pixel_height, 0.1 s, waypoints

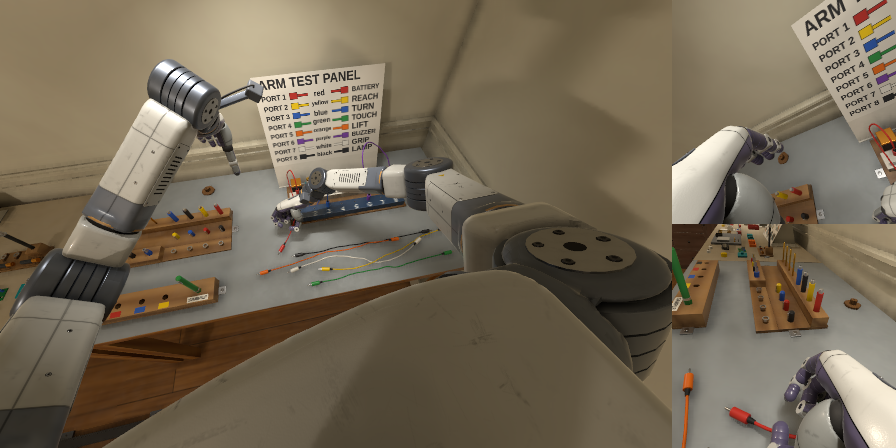R -172 691 420, -16 86 -49, -95 0 31, 11, tips 17 28 106, 17 66 108, 7 43 74, -10 40 66, -22 39 59. L -255 385 446, 0 100 0, 46 0 -89, 96, tips 15 12 123, 21 -106 124, 4 -106 125, -13 -107 122, -28 -104 102. Base. Camera 741, 0 84 54, 100 0 0

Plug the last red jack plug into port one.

R281242026500515500500t500500500i500500500m500501499l501500500 L229154356 B500500500
